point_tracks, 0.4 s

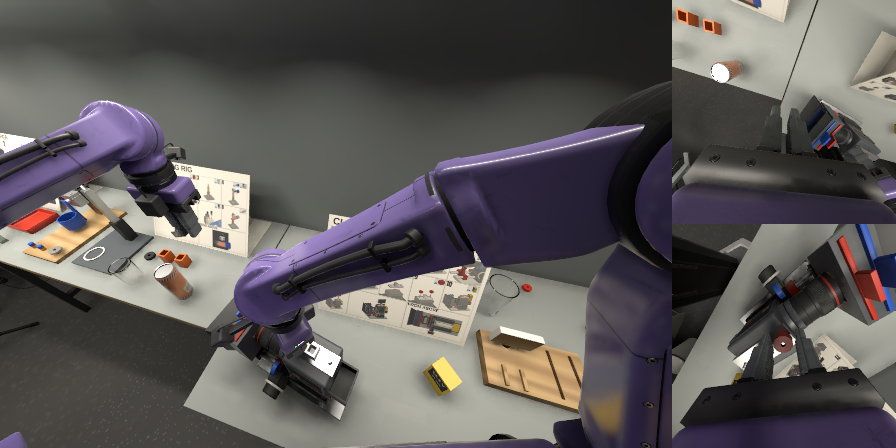R -81 224 435, 0 70 71, -58 -58 57, 33. L -317 11 486, 0 70 71, 99 9 -10, 12. Base. Camera 1538, 0 -70 -71
0: (282.9, 312.7, 0.349)
1: (299.7, 351.1, 0.419)
2: (286.9, 327.2, 0.450)
10: (157.4, 181.7, 0.401)
11: (195.7, 228.6, 0.484)
12: (181.8, 227.1, 0.488)
base: (0.000, 0.000, 0.000)

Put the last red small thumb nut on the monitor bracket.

0: (283.5, 313.2, 0.349)
1: (299.7, 350.3, 0.421)
2: (288.0, 328.6, 0.448)
10: (157.6, 181.7, 0.400)
11: (195.8, 228.6, 0.484)
12: (181.9, 227.1, 0.487)
